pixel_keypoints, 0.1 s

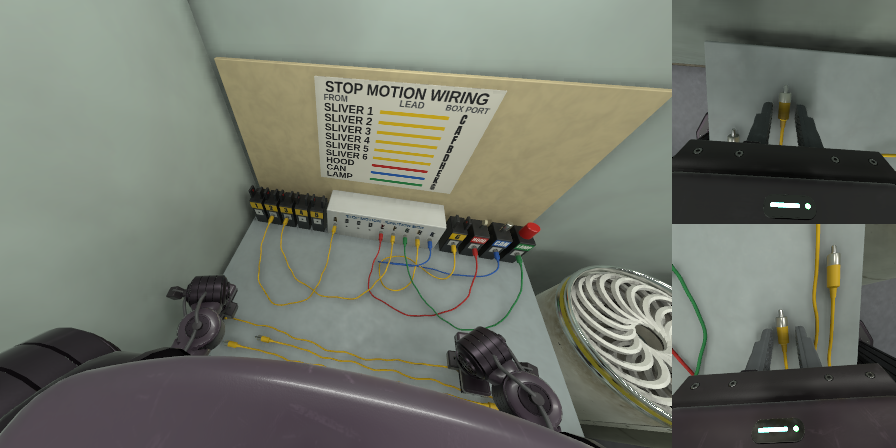R 315 361 554, 25 63 73, -19 77 -60, 27. L -320 258 635, -26 56 79, 20 -77 61, 27. Base. Head 10 52. Camera 679, 0 -62 -79

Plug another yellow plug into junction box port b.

R635703507624701506627733506 L380618507391622506383647506 B500500500
